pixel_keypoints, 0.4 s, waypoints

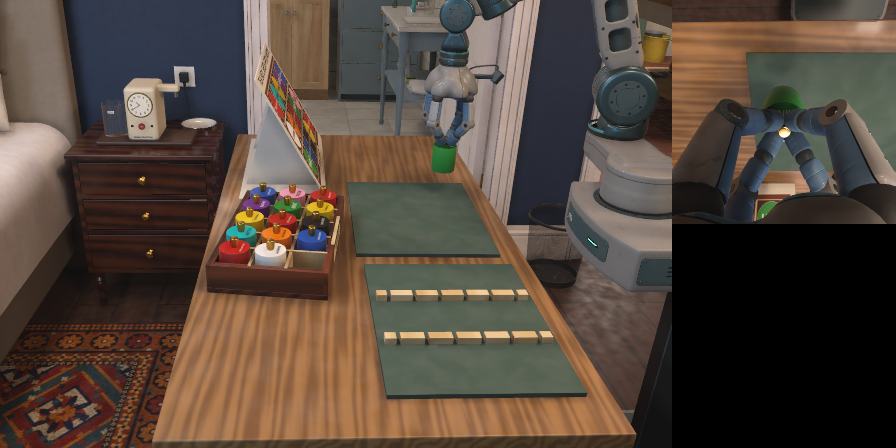R 239 -188 1450, -2 90 43, -68 30 -67, 9, tips 0 -14 155, 13 0 155, 0 14 155, -14 0 155. Base. Camera 585, 2 -90 -43

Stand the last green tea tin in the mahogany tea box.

R584311403584398404577401408t500507497i487499493m500487493r514500493 B500500500
